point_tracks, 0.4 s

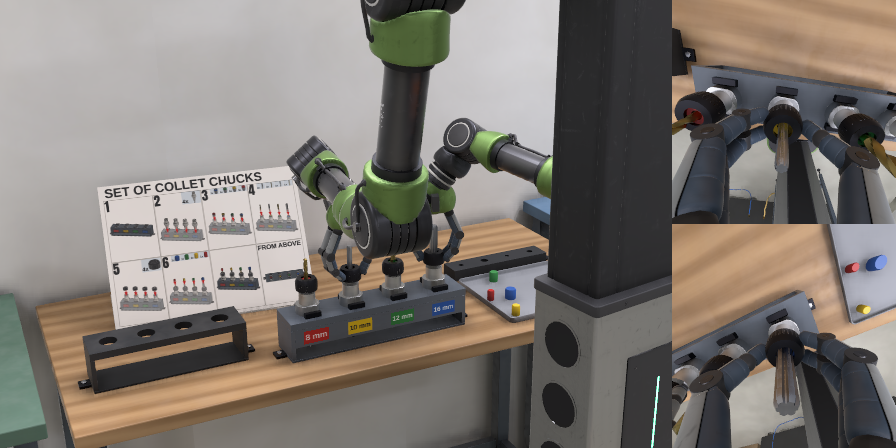R 192 57 1903, 5 94 34, 100 -6 3, 33, tips 0 -26 145, 12 24 146, -12 25 146. L 28 87 1840, 2 94 34, 90 -17 40, 33, tips 0 26 145, 12 -24 146, -12 -24 146. Base. Camera 1690, -3 -94 -35
0: (431.3, 194.2, 1.863)
1: (418.9, 252.8, 1.902)
2: (445.5, 251.0, 1.904)
3: (0.000, -0.026, 0.145)
4: (0.012, 0.024, 0.146)
5: (-0.012, 0.025, 0.146)
10: (348.5, 209.3, 1.799)
11: (361.9, 266.0, 1.851)
12: (337.0, 271.2, 1.829)
13: (0.000, 0.026, 0.145)
14: (0.012, -0.024, 0.146)
15: (-0.012, -0.024, 0.146)
base: (0.000, 0.000, 0.000)

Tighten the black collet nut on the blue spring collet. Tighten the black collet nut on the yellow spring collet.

0: (432.4, 194.3, 1.861)
1: (423.6, 249.9, 1.914)
2: (440.4, 253.6, 1.893)
3: (0.000, -0.013, 0.141)
4: (0.012, 0.016, 0.144)
5: (-0.012, 0.015, 0.144)
10: (347.7, 208.5, 1.799)
11: (359.8, 268.3, 1.836)
12: (340.0, 267.3, 1.844)
13: (0.000, 0.013, 0.141)
14: (0.012, -0.015, 0.144)
15: (-0.012, -0.016, 0.144)
